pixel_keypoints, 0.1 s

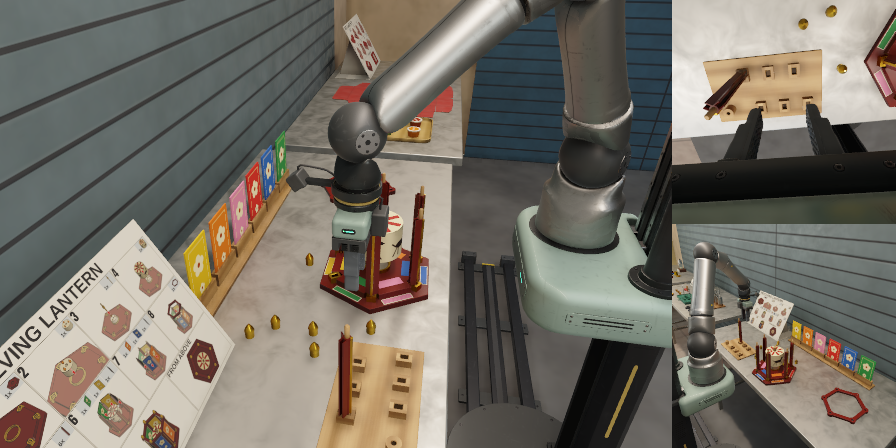R 29 73 770, 0 86 52, 21 -51 83, 43. Base. Camera 1514, 0 -86 -52

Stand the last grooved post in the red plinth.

R519467500514588500521552500 B500505500
